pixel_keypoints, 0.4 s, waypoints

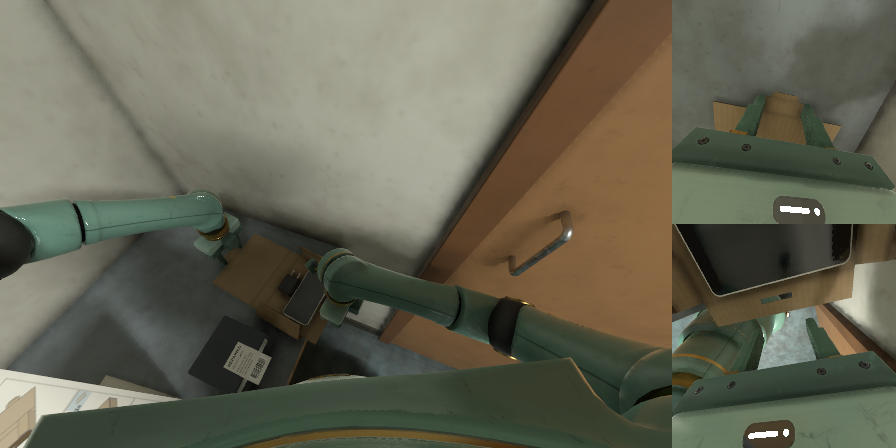R 13 212 598, 0 59 81, 46 -71 52, 59. L -304 83 705, -7 56 83, 47 -72 52, 51. Base. Head -5 54. Camera 1433, 0 -59 -81

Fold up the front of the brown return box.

R501604538494651534508608532 L380509502402530498388555505
